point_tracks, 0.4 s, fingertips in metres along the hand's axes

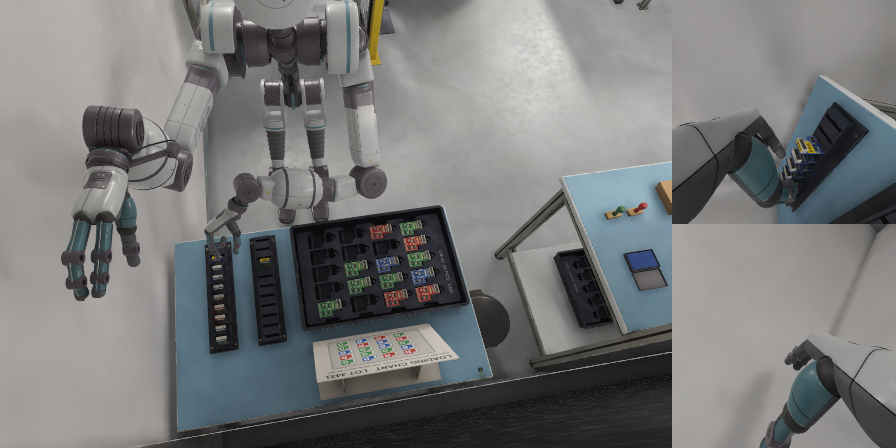R -356 75 700, 3 98 22, 4 22 -98, 119, tips 21 -14 152, 30 130 154, 6 130 154. L -386 95 1526, 11 91 40, 98 -18 13, 26, tips 21 -26 153, 22 -90 155, 9 -55 92. Base. Camera 1582, 2 -40 -92
0: (102.6, 196.1, 0.674)
1: (131.7, 257.2, 0.768)
2: (91.5, 285.2, 0.632)
3 thumb: (0.021, -0.014, 0.152)
4 index: (0.030, 0.130, 0.154)
5 middle: (0.006, 0.130, 0.154)
10: (217.4, 218.8, 1.479)
11: (231.6, 249.0, 1.529)
12: (218.4, 251.4, 1.523)
13 thumb: (0.021, -0.026, 0.153)
14 index: (0.022, -0.090, 0.155)
15 middle: (0.009, -0.055, 0.092)
base: (0.000, 0.000, 0.000)

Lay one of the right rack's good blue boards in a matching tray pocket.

0: (102.6, 196.1, 0.674)
1: (131.7, 257.4, 0.768)
2: (91.4, 285.3, 0.632)
5 middle: (0.006, 0.130, 0.155)
10: (209.0, 230.4, 1.510)
11: (222.4, 260.6, 1.554)
12: (209.7, 262.4, 1.551)
